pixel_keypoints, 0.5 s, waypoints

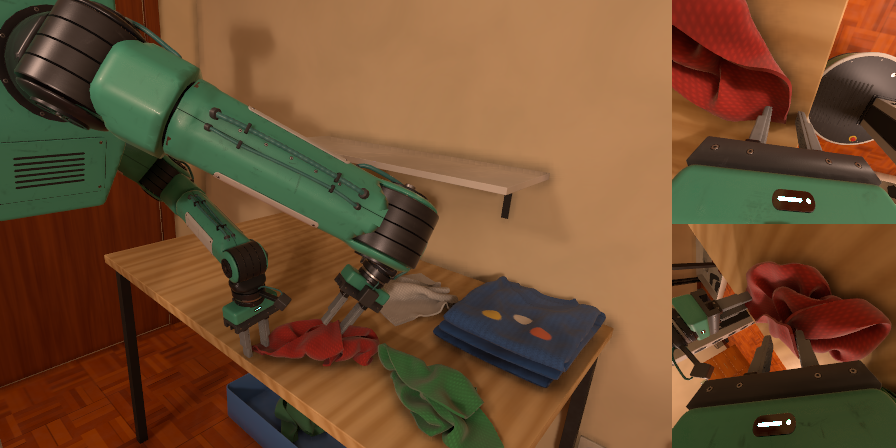R -3 213 968, -62 78 9, 74 54 41, 34. L -174 266 980, 4 92 40, -68 32 -66, 36. Base. Camera 584, 4 -95 -32

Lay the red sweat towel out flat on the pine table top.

R532582500491640503504652496 L414611502413688506427674495 B500500500
